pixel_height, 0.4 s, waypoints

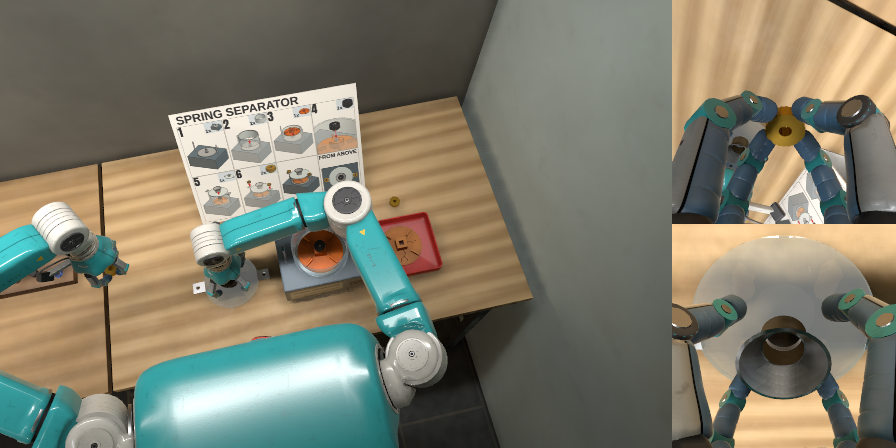R -262 1220 397, 0 100 0, 84 0 -54, 68, tips 0 -40 123, 41 0 123, 0 41 123, -40 0 123. L -471 1046 359, 0 100 0, -99 0 17, 20, tips 0 17 122, 15 0 122, 0 -17 122, -18 0 122. Base. Camera 1246, -1 92 40, 100 1 0

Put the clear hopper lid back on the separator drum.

R229278020500500500501t500500500i500500500m500501500r499500500 L109268201500501500486t500484491i480496488m502524486r520496489 B501500500
